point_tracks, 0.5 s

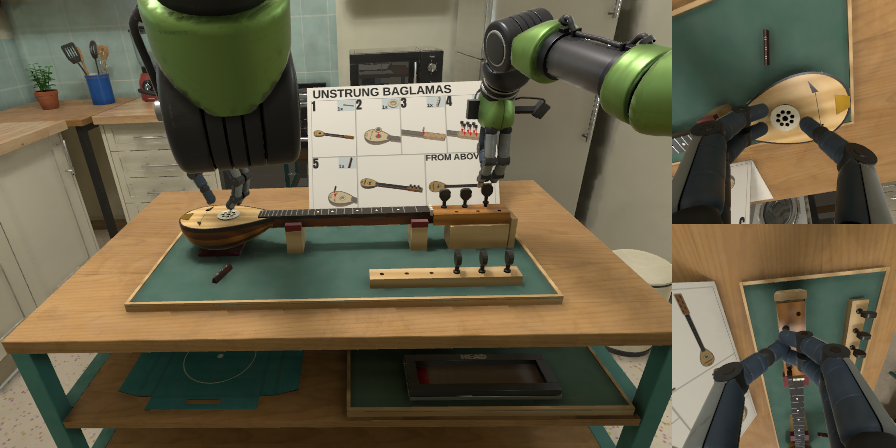R 272 -88 761, 5 90 43, -3 44 -90, 0, tips 0 -4 144, 12 3 145, -12 3 145. L -206 -48 767, 5 90 44, -92 -13 37, 34, tips 0 26 145, 12 -25 146, -12 -25 147. Base. Camera 1289, -5 -90 -44
0: (494.3, 105.4, 0.709)
1: (485.0, 171.8, 0.770)
2: (488.2, 175.5, 0.752)
3: (0.000, -0.004, 0.144)
4: (0.012, 0.003, 0.145)
5: (-0.012, 0.003, 0.145)
10: (209.4, 130.5, 0.715)
11: (208.9, 194.8, 0.777)
12: (233.4, 198.1, 0.757)
13: (0.000, 0.026, 0.145)
14: (0.012, -0.025, 0.146)
15: (-0.012, -0.025, 0.147)
base: (0.000, 0.000, 0.000)

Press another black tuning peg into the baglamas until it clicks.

0: (493.3, 114.5, 0.715)
1: (484.1, 179.7, 0.777)
2: (487.3, 183.5, 0.759)
3: (0.000, 0.020, 0.128)
4: (0.012, -0.017, 0.135)
5: (-0.012, -0.017, 0.135)
10: (209.3, 130.5, 0.715)
11: (208.9, 194.9, 0.777)
12: (233.3, 198.1, 0.757)
